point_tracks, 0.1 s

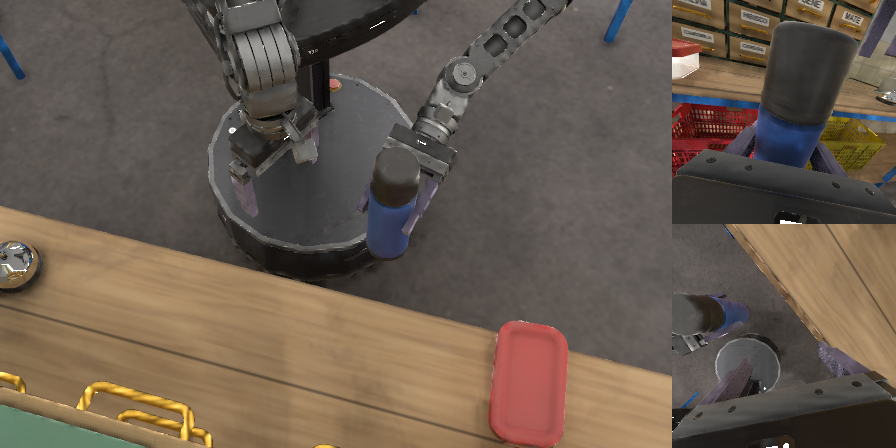R -81 -64 1029, 0 47 88, -68 65 -34, 110. L 81 -14 1167, -48 87 -12, -86 -44 24, 72. Camera 1024, -1 -47 -88
0: (272.1, 130.2, 0.922)
1: (309.7, 150.9, 1.051)
2: (246.3, 207.7, 1.006)
10: (419.0, 151.7, 1.181)
11: (360.2, 202.3, 1.178)
12: (409.8, 227.0, 1.155)

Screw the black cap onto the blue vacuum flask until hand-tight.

0: (241.4, 138.4, 0.922)
1: (285.0, 160.7, 1.049)
2: (214.6, 212.2, 1.008)
10: (418.7, 148.6, 1.151)
11: (360.7, 201.9, 1.147)
12: (408.0, 225.0, 1.126)
